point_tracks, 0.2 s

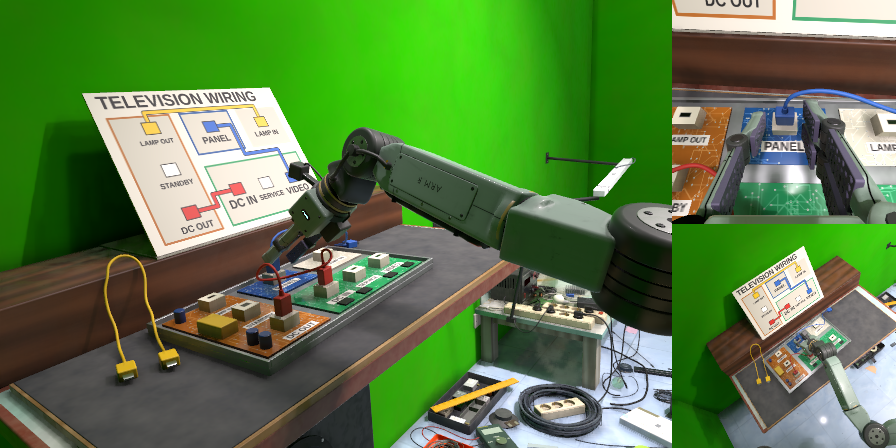R -89 45 839, -58 56 59, 58 -22 78, 38. Base. Camera 308, -8 -97 -22
0: (322.1, 208.2, 0.769)
1: (269.1, 254.9, 0.817)
2: (292.4, 245.7, 0.862)
base: (0.000, 0.000, 0.000)

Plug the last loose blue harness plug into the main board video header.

0: (325.4, 193.8, 0.759)
1: (271.5, 241.8, 0.807)
2: (295.0, 233.2, 0.853)
